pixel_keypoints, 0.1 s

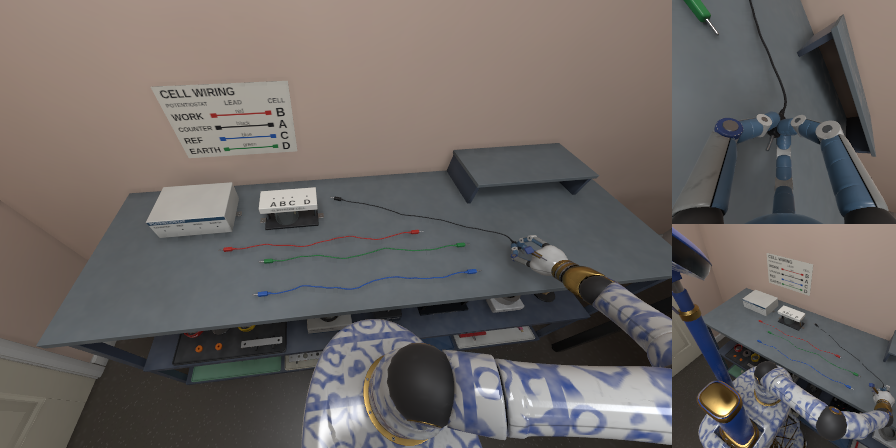R 600 67 811, -8 -37 93, 85 -51 -13, 3, tips 0 -14 146, 1 0 138, -11 6 145. Base. Camera 726, 0 -64 -77

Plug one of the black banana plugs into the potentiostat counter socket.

R729572490694543491697540492t500516491i497499498m510483490
